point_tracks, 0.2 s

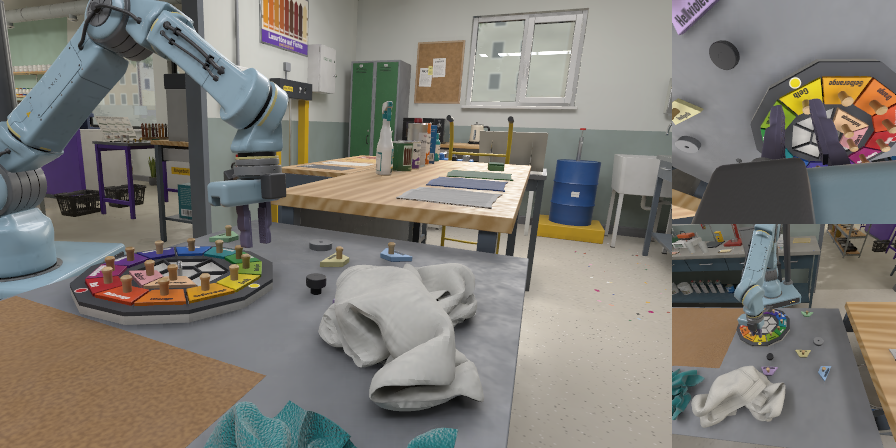R -112 18 655, 3 99 16, -63 15 -76, 25. Base. Camera 268, 3 -97 -23
0: (256.1, 154.9, 0.635)
1: (272.2, 232.3, 0.672)
2: (249.6, 237.2, 0.638)
base: (0.000, 0.000, 0.000)

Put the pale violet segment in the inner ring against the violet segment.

0: (285.2, 157.5, 0.637)
1: (303.1, 234.4, 0.672)
2: (279.4, 240.0, 0.636)
